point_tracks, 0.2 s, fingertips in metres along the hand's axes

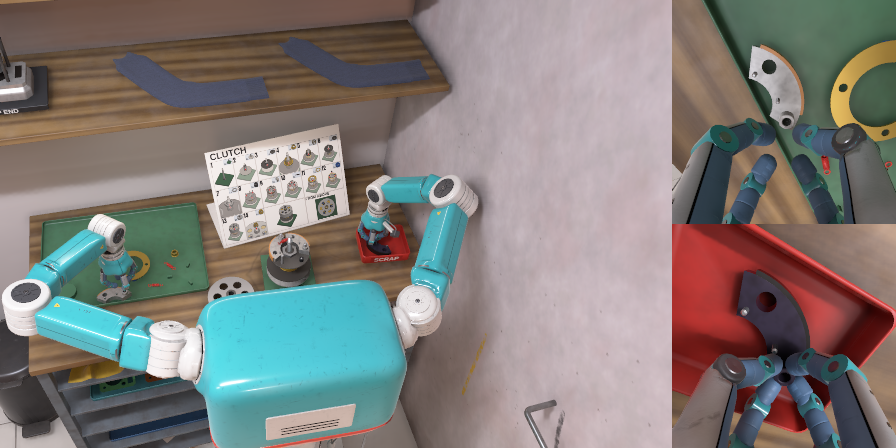R 110 43 1993, -9 65 75, -99 -16 2, 10, tips 0 -11 123, 11 0 122, 0 13 123, -13 0 123. L -586 157 1754, -8 66 75, -60 -64 49, 22, tips 0 18 123, 18 0 123, 0 -18 123, -18 0 123. Base. Camera 1555, 9 -65 -75
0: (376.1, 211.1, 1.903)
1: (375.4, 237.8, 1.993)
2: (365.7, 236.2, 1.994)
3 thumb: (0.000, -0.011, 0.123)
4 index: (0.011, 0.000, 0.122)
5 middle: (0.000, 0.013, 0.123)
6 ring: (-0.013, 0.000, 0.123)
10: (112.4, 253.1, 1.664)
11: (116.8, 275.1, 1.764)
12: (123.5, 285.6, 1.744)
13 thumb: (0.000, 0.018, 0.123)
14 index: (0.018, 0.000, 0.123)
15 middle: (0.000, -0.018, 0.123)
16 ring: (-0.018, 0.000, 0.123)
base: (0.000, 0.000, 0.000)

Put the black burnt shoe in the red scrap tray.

0: (376.0, 211.3, 1.904)
1: (373.7, 237.6, 1.994)
2: (367.3, 236.5, 1.994)
3 thumb: (0.000, -0.001, 0.117)
4 index: (-0.003, -0.002, 0.114)
5 middle: (-0.002, -0.002, 0.115)
6 ring: (0.004, -0.002, 0.114)
10: (112.4, 253.1, 1.664)
11: (116.8, 275.1, 1.765)
12: (123.6, 285.7, 1.744)
